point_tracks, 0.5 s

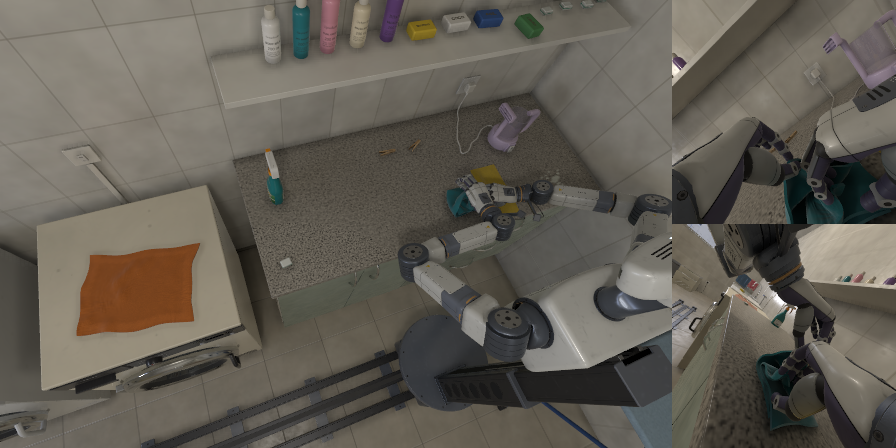R 551 -73 1377, -63 31 71, -77 -29 -56, 28, tips 15 28 124, 21 71 125, 4 70 124, -12 66 121, -28 67 110. L 492 -122 1331, -24 -15 96, 19 96 19, 22, tips 25 -35 126, 21 -51 123, 4 -93 126, -12 -94 122, -28 -95 107. Base. Camera 1196, 10 -42 -90
0: (506.7, 192.8, 1.292)
1: (479.9, 206.3, 1.390)
2: (473.2, 202.4, 1.364)
3: (0.015, 0.028, 0.124)
4: (0.021, 0.071, 0.125)
5: (0.004, 0.070, 0.124)
6: (-0.012, 0.066, 0.121)
7: (-0.028, 0.067, 0.110)
10: (486.7, 192.7, 1.216)
11: (466.5, 196.1, 1.335)
12: (465.3, 185.1, 1.327)
13: (0.025, -0.035, 0.126)
14: (0.021, -0.051, 0.123)
15: (0.004, -0.093, 0.126)
16: (-0.012, -0.094, 0.122)
17: (-0.028, -0.095, 0.107)
base: (0.000, 0.000, 0.000)

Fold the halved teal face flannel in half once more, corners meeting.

0: (508.4, 192.7, 1.293)
1: (481.1, 206.0, 1.390)
2: (475.2, 202.5, 1.366)
4: (0.021, 0.065, 0.125)
5: (0.004, 0.067, 0.126)
7: (-0.028, 0.068, 0.110)
10: (486.7, 192.7, 1.216)
11: (466.3, 194.2, 1.334)
12: (465.5, 187.1, 1.328)
13: (0.025, -0.038, 0.125)
14: (0.020, -0.047, 0.122)
